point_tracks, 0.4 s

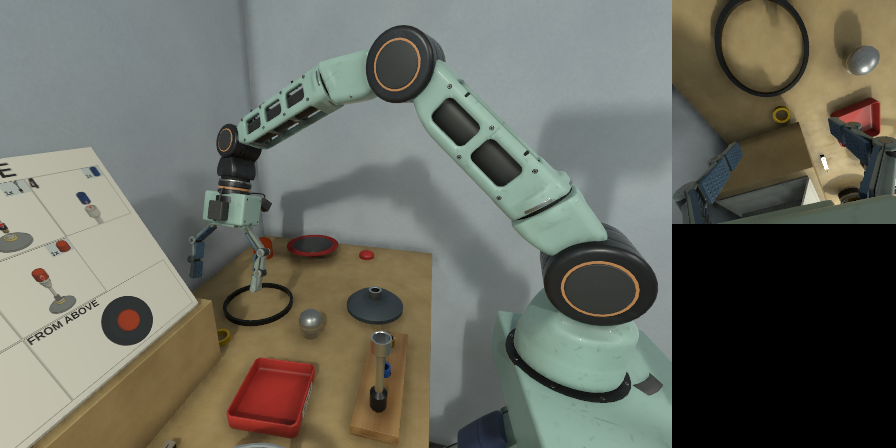R -225 120 649, -12 99 4, 93 13 -34, 135. Base. Camera 455, -1 -94 -35
0: (229.9, 223.3, 0.644)
1: (193.3, 275.2, 0.675)
2: (256.0, 290.0, 0.622)
base: (0.000, 0.000, 0.000)

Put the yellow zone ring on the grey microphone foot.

0: (221.7, 247.8, 0.638)
1: (196.9, 302.5, 0.657)
2: (234.3, 312.3, 0.627)
